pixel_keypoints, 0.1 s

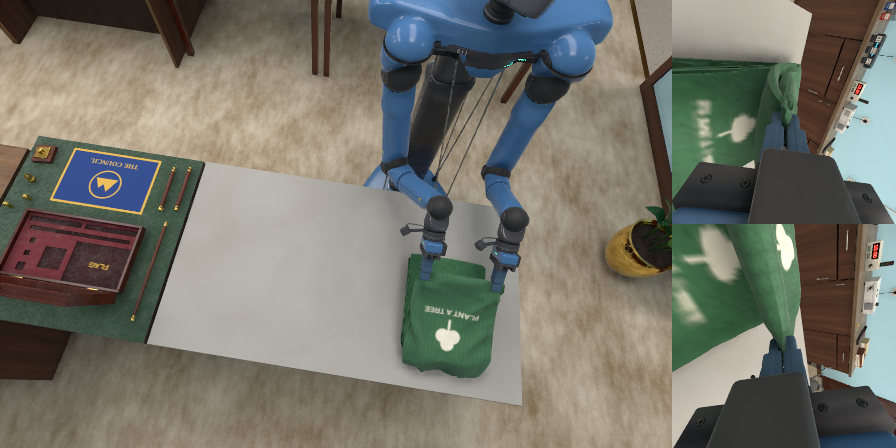R 279 162 1243, -14 95 29, -6 28 -96, 6. L 502 197 1238, -14 95 29, -7 28 -96, 7. Base. Camera 1396, 4 -38 -92

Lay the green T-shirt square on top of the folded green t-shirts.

R594519512585570508586573515 L665536513657590516655587509 B500500500
